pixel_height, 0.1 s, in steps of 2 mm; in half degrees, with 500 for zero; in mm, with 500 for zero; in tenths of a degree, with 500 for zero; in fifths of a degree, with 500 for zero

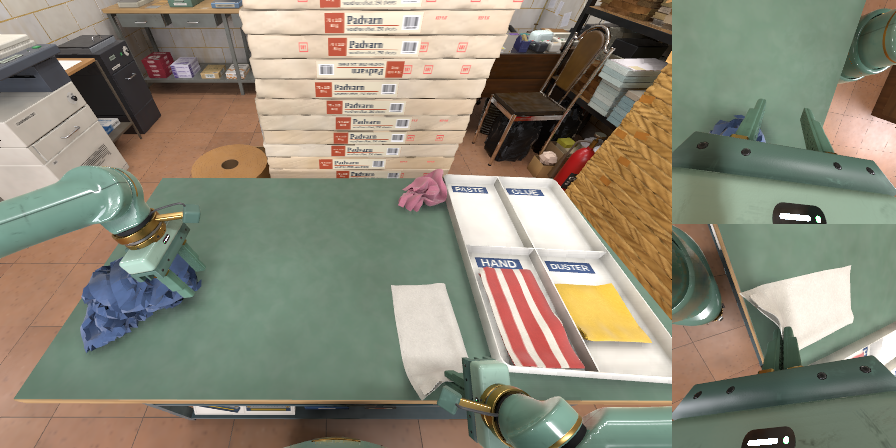R 215 564 125, -14 86 49, 0 -49 87, 2. L -277 461 276, 26 96 -8, 0 -8 -100, 50. Base. Head 0 48. Camera 1455, 0 74 67, 100 0 0

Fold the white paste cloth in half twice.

R451367452490500500498 L191277497 B500500500 E500500
